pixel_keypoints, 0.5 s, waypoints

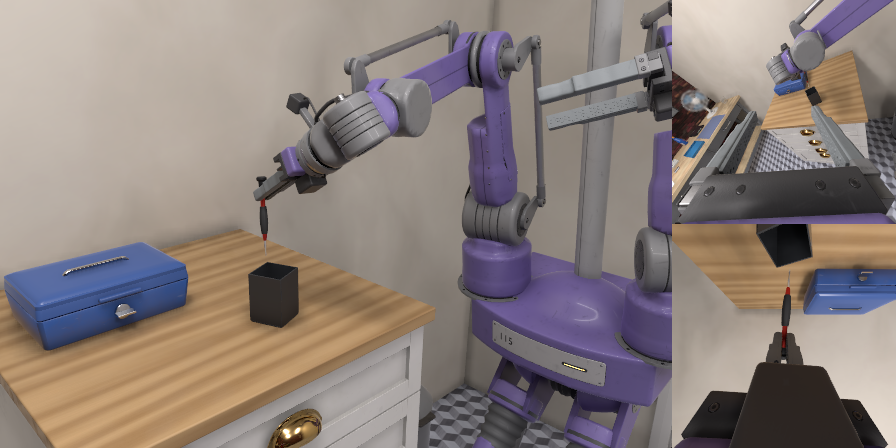R -115 -50 960, -60 34 73, -74 12 -66, 6. L 251 -133 687, -90 20 40, 43 17 89, 80. Camera 458, 0 -95 -31

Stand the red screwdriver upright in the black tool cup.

R474414506437456503427459507 L830281500
